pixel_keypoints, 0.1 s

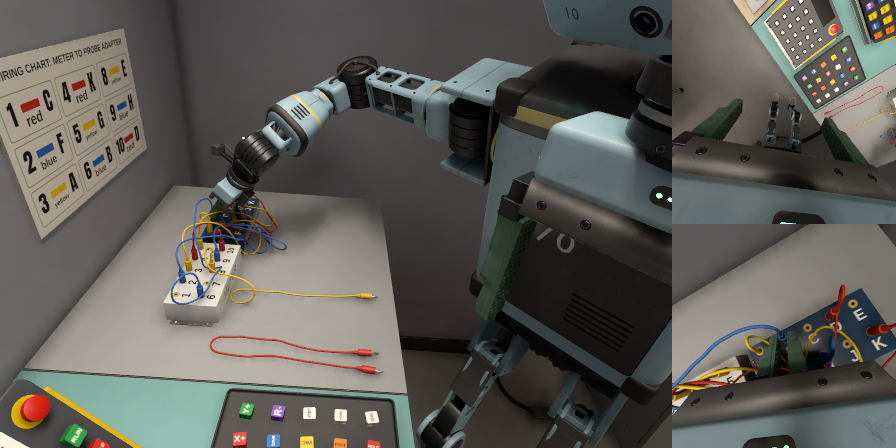R -290 -29 971, -59 57 57, 31 -49 82, 11. L 139 75 220, -7 84 53, -63 -45 63, 110. Base. Camera 587, 7 -85 -53

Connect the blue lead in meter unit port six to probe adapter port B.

R404443508379492512384486503 L867398500 B500500500
